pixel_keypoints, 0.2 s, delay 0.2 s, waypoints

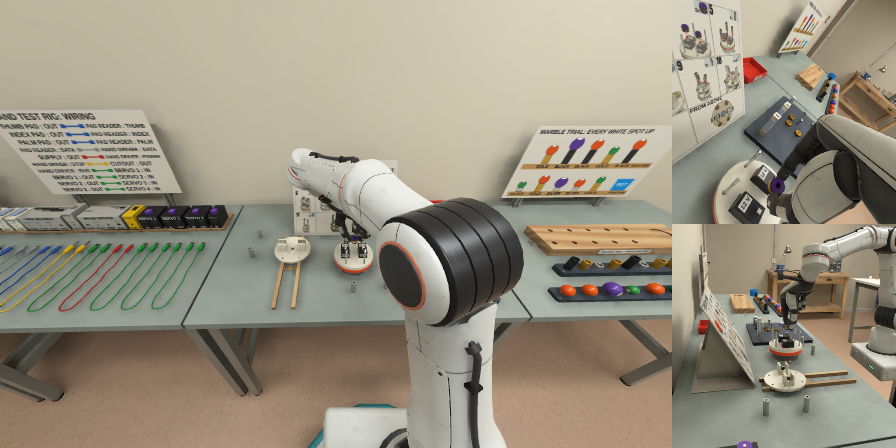R 62 42 747, 2 79 62, 99 -11 11, 9, tips 22 45 176, 22 86 178, 10 64 90, -14 61 80, -32 59 72. Base. Camera 620, 0 -78 -62

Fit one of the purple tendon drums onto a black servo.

R509481508506527507511525507t501512497i502487496m500500500r500500500l500500500 B500500500
